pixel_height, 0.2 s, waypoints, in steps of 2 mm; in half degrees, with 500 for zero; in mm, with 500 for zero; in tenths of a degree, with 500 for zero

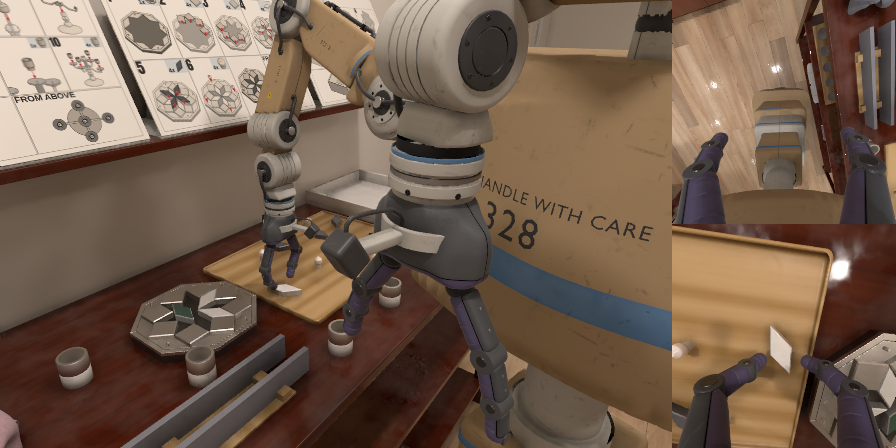R -107 472 799, -1 100 0, -52 0 -85, 38, tips 0 -28 146, 0 27 146. L 66 244 279, 0 100 0, -64 0 77, 126, tips 0 75 146, 0 -74 147. Base. Camera 1276, 0 40 92, 100 -1 0

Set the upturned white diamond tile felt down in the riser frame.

R283280397500501499500t500500500i500500500 L414364516500500500500 B500500500
